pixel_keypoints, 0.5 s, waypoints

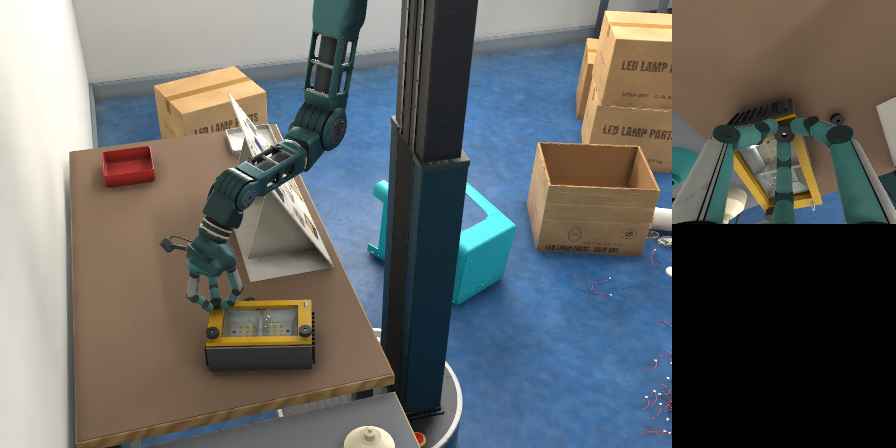R -237 152 1535, 0 81 58, 72 -40 57, 18, tips 0 -17 152, 15 9 152, -15 9 152. Base. Camera 1117, 0 -81 -58

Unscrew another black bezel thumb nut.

R374541499368615503391609495t500496500i503502500m497501500 B500500500
